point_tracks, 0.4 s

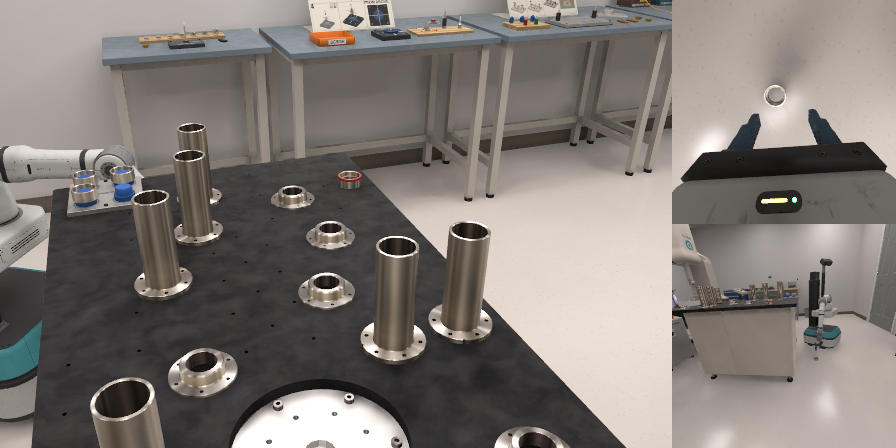R -523 334 2084, -5 92 39, -88 -22 42, 69. Base. Camera 1420, -1 -89 -46
0: (177.2, 291.2, 2.037)
1: (189.6, 326.5, 2.066)
2: (168.8, 318.8, 2.103)
base: (0.000, 0.000, 0.000)

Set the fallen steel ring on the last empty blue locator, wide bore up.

0: (181.6, 314.2, 2.049)
1: (193.7, 348.9, 2.079)
2: (177.0, 338.0, 2.130)
